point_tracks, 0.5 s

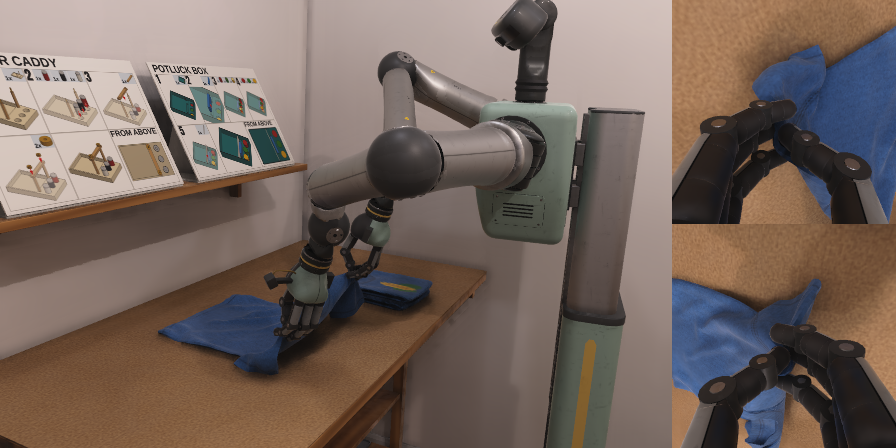R 43 110 1445, -33 87 37, 90 41 -14, 0, tips 0 -4 144, 23 -2 144, 0 11 150, -23 -5 143. L -93 206 1201, -34 87 36, -48 -49 73, 0, tips 0 4 143, 23 0 144, 0 -12 148, -23 0 144. Base. Camera 1363, 4 -97 -22
0: (371.6, 225.4, 1.401)
1: (349.6, 267.8, 1.446)
2: (357.3, 271.3, 1.444)
3: (0.000, -0.004, 0.144)
4: (0.023, -0.002, 0.144)
5: (0.000, 0.011, 0.150)
6: (-0.023, -0.005, 0.143)
10: (307.5, 276.9, 1.157)
11: (285.4, 324.9, 1.208)
12: (289.7, 331.2, 1.194)
13: (0.000, 0.004, 0.143)
14: (0.023, 0.000, 0.144)
15: (0.000, -0.012, 0.148)
16: (-0.023, 0.000, 0.144)
base: (0.000, 0.000, 0.000)

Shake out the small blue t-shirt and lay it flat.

0: (379.2, 242.5, 1.404)
1: (359.6, 286.1, 1.446)
2: (367.5, 289.2, 1.444)
3: (0.000, 0.007, 0.138)
4: (0.023, -0.002, 0.143)
5: (0.000, -0.004, 0.143)
10: (316.5, 291.2, 1.155)
11: (296.9, 340.9, 1.203)
12: (302.3, 346.9, 1.189)
13: (0.000, -0.004, 0.139)
15: (0.000, 0.001, 0.144)
